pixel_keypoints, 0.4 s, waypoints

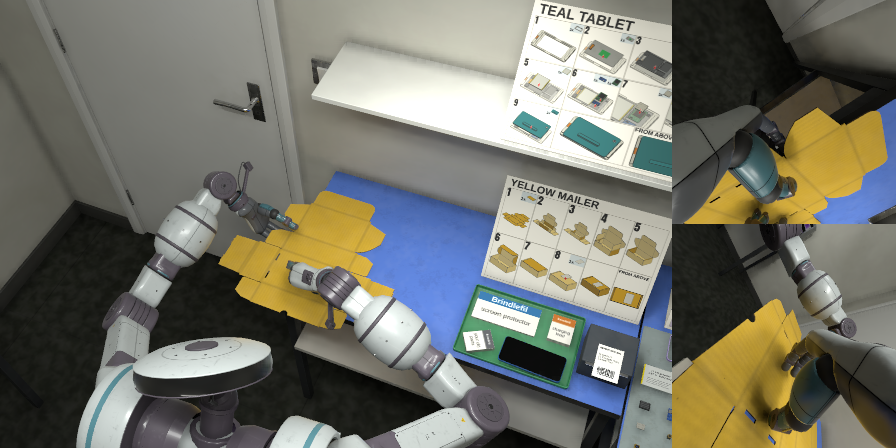R -55 150 1993, 23 3 97, -93 -30 23, 70, tips 20 13 153, 30 104 154, 6 103 154. L -130 23 2115, 91 39 -17, 8 -55 -83, 45, tips 21 -25 153, 30 -91 155, 5 -91 154. Base. Camera 2487, -6 -61 -79

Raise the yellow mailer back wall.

R468582504493587504466573503t506503500i502500500m500500500 L419484498456497496455517500t500500500i500500500m500500500 B500500500
